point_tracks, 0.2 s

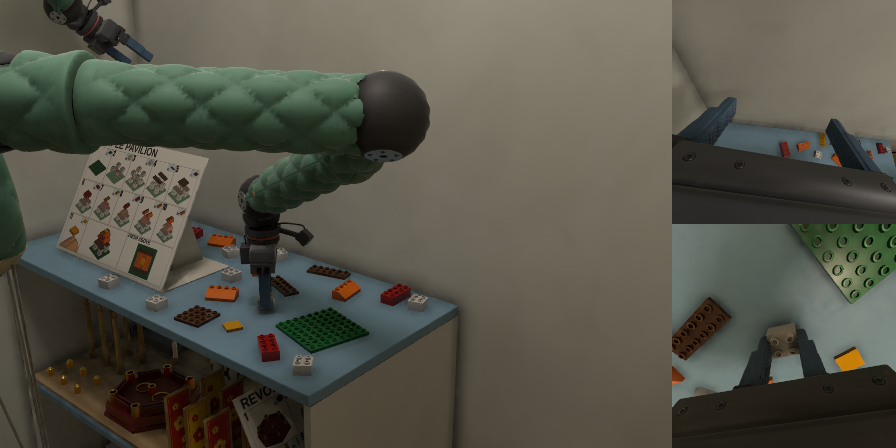R -140 146 1486, 1 95 32, 4 32 -95, 30. L -496 -411 1849, 65 46 60, 65 6 -76, 110. Base. Camera 643, -1 -95 -32
0: (262.3, 239.6, 1.447)
1: (265.5, 290.9, 1.510)
2: (264.2, 301.4, 1.462)
10: (94.5, 27.9, 1.777)
11: (147.4, 54.9, 1.800)
12: (124.0, 60.4, 1.899)
base: (0.000, 0.000, 0.000)

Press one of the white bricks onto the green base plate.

0: (268.8, 237.3, 1.426)
1: (270.7, 292.6, 1.474)
2: (271.5, 296.8, 1.455)
10: (94.4, 27.8, 1.777)
11: (147.3, 54.8, 1.800)
12: (123.9, 60.4, 1.898)
